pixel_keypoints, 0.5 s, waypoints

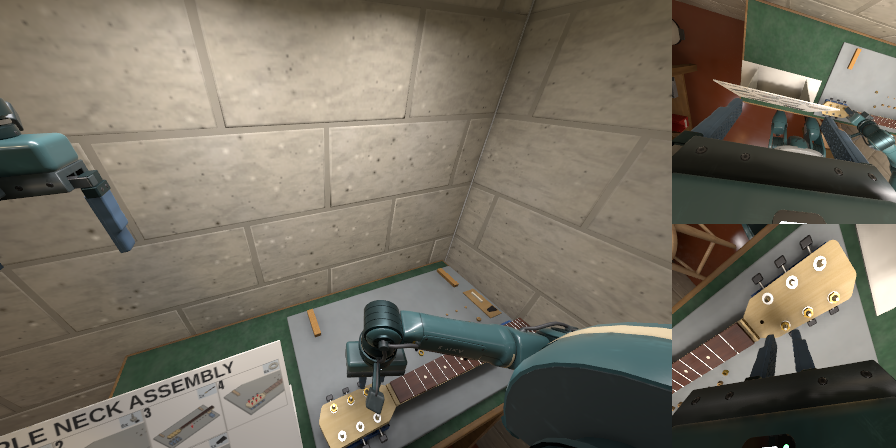R 74 345 491, -2 84 53, -100 1 -5, 22. L -315 32 254, 0 85 53, 93 -20 32, 110. Base. Head -22 32. Camera 650, 0 -85 -53

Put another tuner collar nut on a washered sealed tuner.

R565658554560693572551714522 L137377501 B500500500
